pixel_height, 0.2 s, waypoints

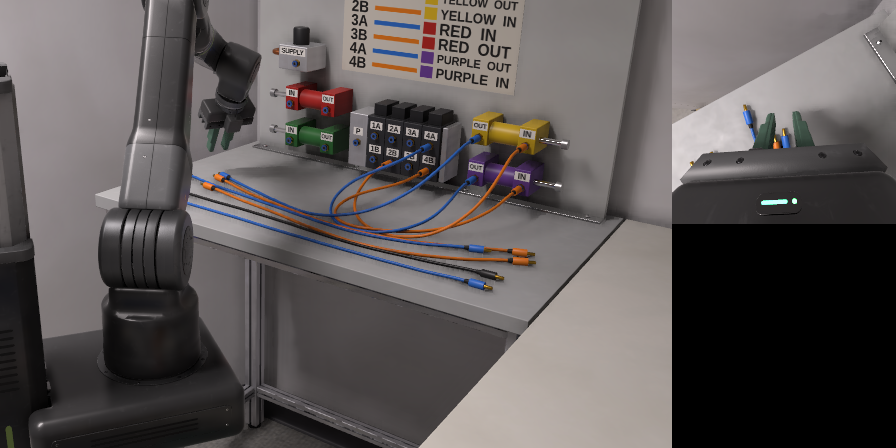R -245 495 1763, -27 87 42, 84 0 55, 24. Base. Camera 565, 1 36 93, 100 -4 0

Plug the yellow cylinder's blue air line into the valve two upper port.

R218159037501498500493 B500500500
